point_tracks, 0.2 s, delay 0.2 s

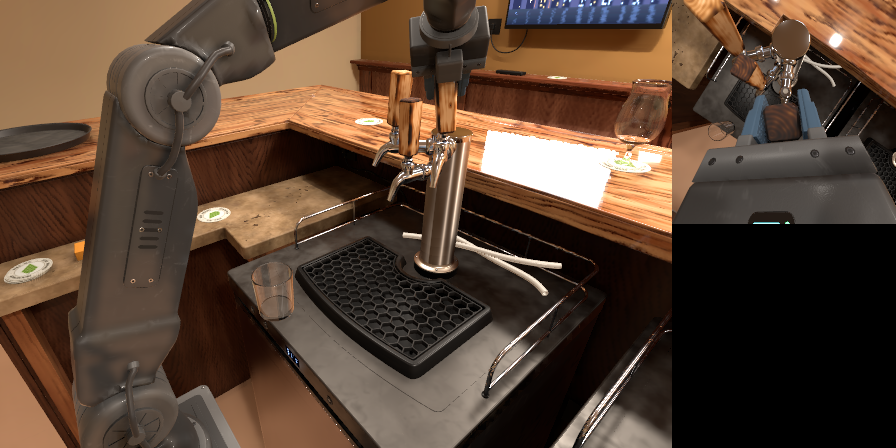R 164 -213 562, 23 33 91, 97 -4 -23, 34. Camera 523, -3 -87 -48
0: (447.6, 14.6, 0.452)
1: (425.9, 84.1, 0.568)
2: (462.9, 79.5, 0.556)

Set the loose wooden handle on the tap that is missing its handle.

0: (442.7, 14.7, 0.486)
1: (424.7, 79.7, 0.601)
2: (456.7, 75.6, 0.590)
